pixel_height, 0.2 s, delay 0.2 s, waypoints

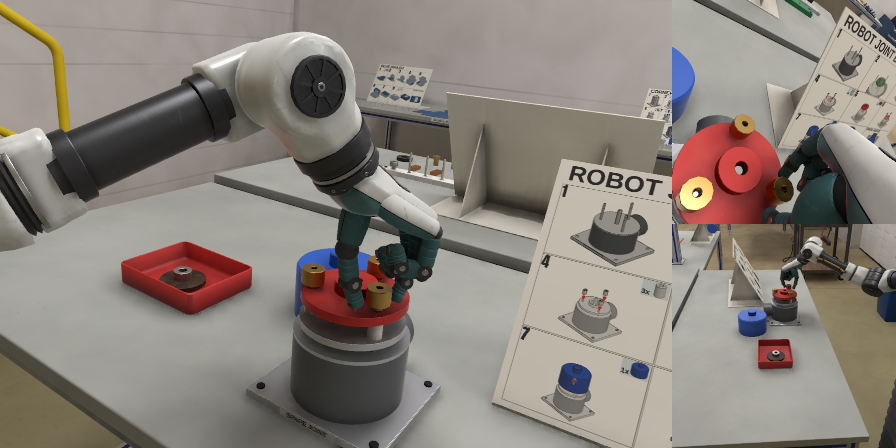R 59 235 476, -1 100 -1, 90 1 44, 18, tips 15 24 125, 16 69 125, 7 44 74, -10 41 65, -21 39 59. Base. Camera 387, 3 33 94, 100 -8 0

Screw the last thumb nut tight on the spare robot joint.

R379291152501437500501t500501499i500500500m500500500r500500500l500501500 B500500500
